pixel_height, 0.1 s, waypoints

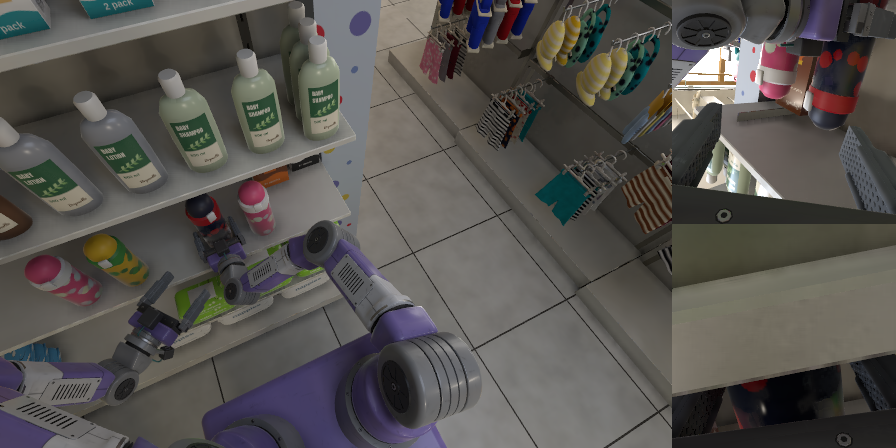R -350 872 488, -49 9 86, -87 0 -50, 94. L -347 765 277, 42 9 90, -91 0 42, 94. Camera 915, 0 86 50, 100 0 0

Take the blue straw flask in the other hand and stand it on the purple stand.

R220244046500500500500 L185286149500499500500
